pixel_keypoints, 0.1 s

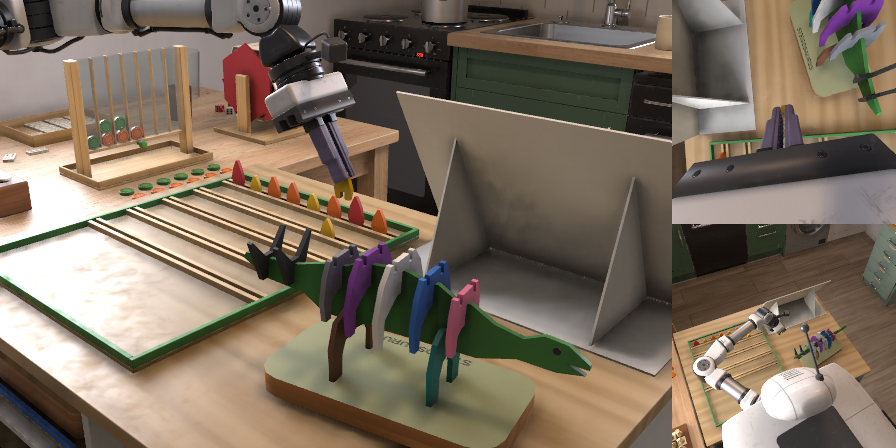R 7 -67 967, 41 91 4, -59 30 -75, 5. Base. Camera 487, 0 -93 -37

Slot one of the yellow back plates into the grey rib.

R460287442506420441497427443 B500500500
